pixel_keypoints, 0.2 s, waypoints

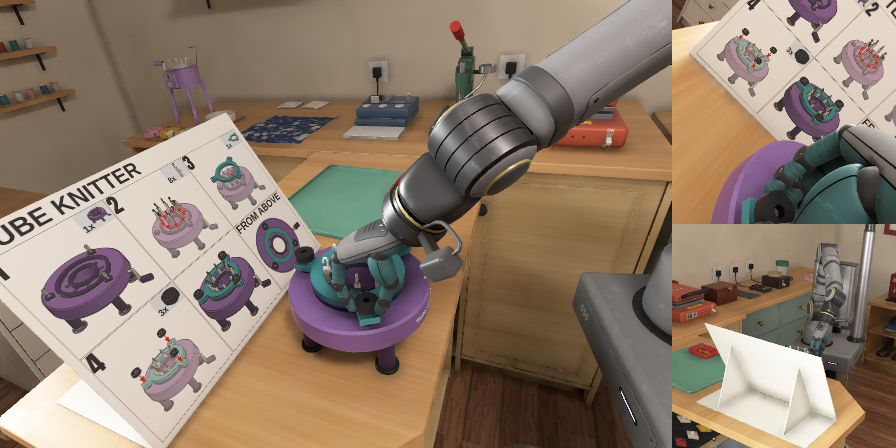R 34 90 434, 11 85 51, -89 -15 43, 19, tips 12 24 104, 19 54 106, 3 56 105. Base. Camera 425, -11 -85 -52

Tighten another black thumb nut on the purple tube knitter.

R520478500538619507518610497t503515496i498487496m500493498 B500499500
